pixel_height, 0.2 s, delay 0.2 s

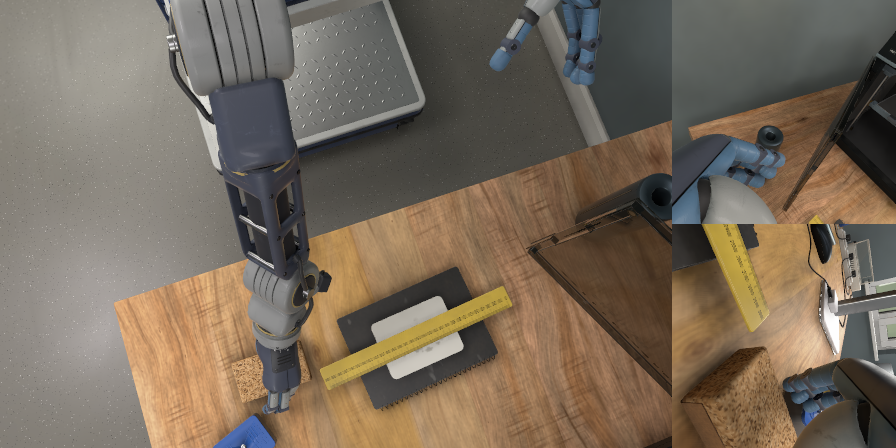R -93 922 -64, -39 91 -16, 32 -3 -95, 81, tips 13 -10 103, 18 89 104, 3 88 105, -10 89 102. L 202 538 247, -18 53 -83, -93 -35 -2, 81, tips 13 10 103, 18 -89 104, 3 -89 105, -11 -90 102. Camera 953, 0 99 17, 100 0 0

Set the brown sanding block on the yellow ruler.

R272369014500500500500t500500500i500499500r500500500 L542066415
